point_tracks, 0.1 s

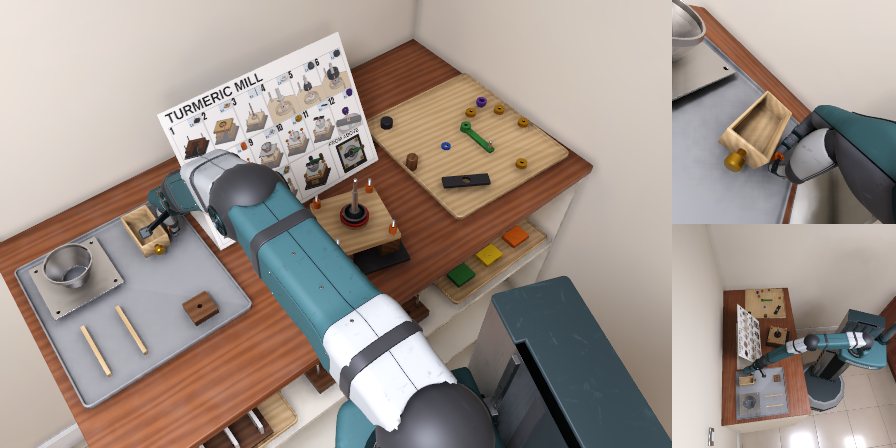R -342 6 1282, 1 62 78, -59 -63 50, 2, tips 15 34 124, 16 60 125, 7 44 66. Base. Camera 1029, -1 -62 -78
0: (156.9, 187.3, 1.188)
1: (173.0, 229.2, 1.276)
2: (168.1, 222.4, 1.287)
3: (0.015, 0.034, 0.124)
4: (0.016, 0.060, 0.125)
5: (0.007, 0.044, 0.066)
base: (0.000, 0.000, 0.000)

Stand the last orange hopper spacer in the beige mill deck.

0: (155.9, 184.6, 1.182)
1: (171.9, 226.5, 1.271)
2: (167.4, 220.3, 1.281)
3: (0.016, 0.042, 0.122)
4: (0.017, 0.052, 0.123)
5: (0.007, 0.044, 0.063)
